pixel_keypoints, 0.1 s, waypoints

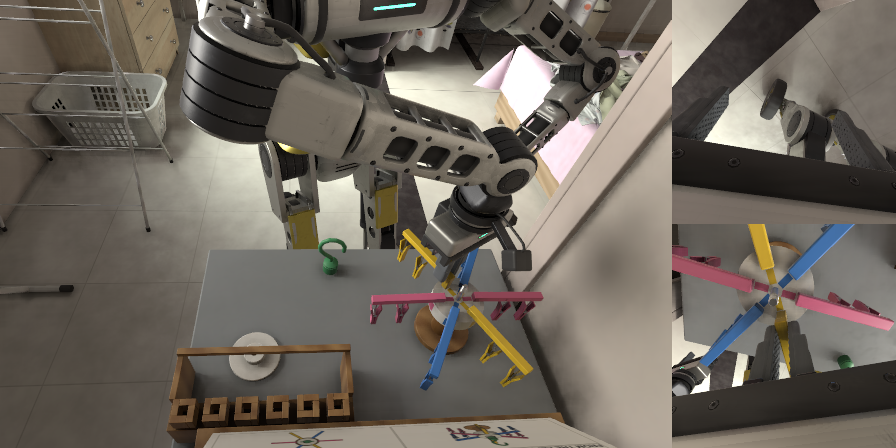R 166 69 595, -8 66 74, -83 37 -41, 11. L 319 38 1023, -7 66 74, -76 45 -48, 110. Base. Camera 1405, 7 -66 -74

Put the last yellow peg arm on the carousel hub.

R635488503613565499603572507 L636472500605538500635503500 B500500500
